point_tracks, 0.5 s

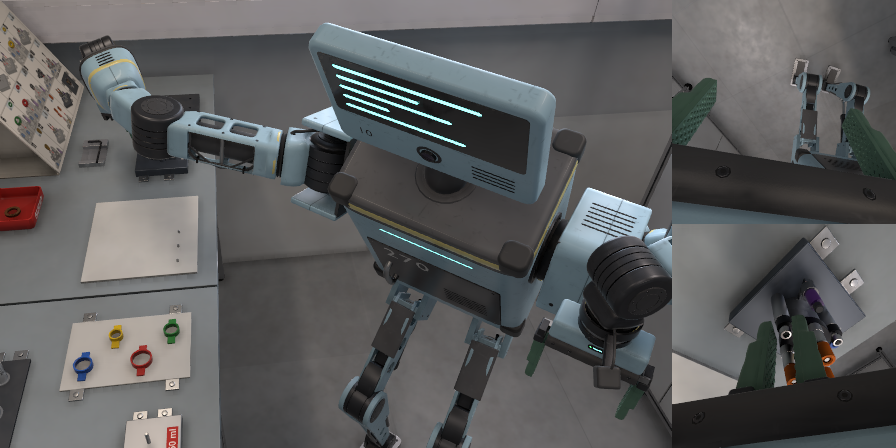R -477 -220 1528, 18 71 68, 37 -69 63, 16. L 318 215 838, -3 75 66, -85 -37 38, 110. Base. Camera 951, 3 -75 -66
0: (116.7, 89.1, 1.447)
1: (133.0, 136.1, 1.517)
2: (141.3, 127.3, 1.539)
10: (603.7, 327.4, 0.759)
11: (528.1, 363.1, 0.863)
12: (625.7, 409.1, 0.814)
base: (0.000, 0.000, 0.000)

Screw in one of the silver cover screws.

0: (116.3, 90.0, 1.443)
1: (139.4, 135.3, 1.514)
2: (134.7, 129.6, 1.536)
10: (603.9, 327.6, 0.759)
11: (528.2, 363.2, 0.863)
12: (625.8, 409.2, 0.814)
